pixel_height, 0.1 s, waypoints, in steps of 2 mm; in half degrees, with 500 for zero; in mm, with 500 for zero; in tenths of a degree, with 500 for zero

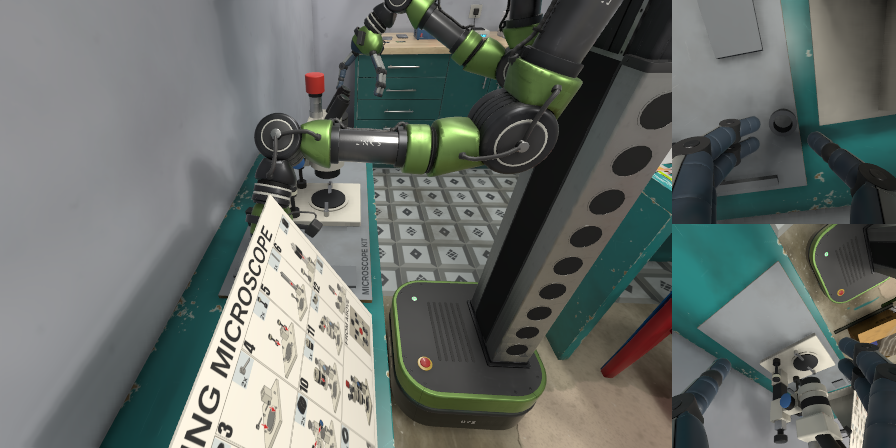R 61 257 958, -18 94 -29, 84 0 -54, 109, tips 0 -64 146, 12 62 147, -12 63 147. L -112 434 415, 0 100 0, -31 0 -95, 48, tips 0 33 146, 12 -32 147, -12 -32 147. Base. Camera 1279, -1 62 79, 100 2 0

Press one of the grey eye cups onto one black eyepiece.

R358087511500501500501t500500500i500500500m500500500 L280273416500500500501t500500500i500500500m500500500 B500500500
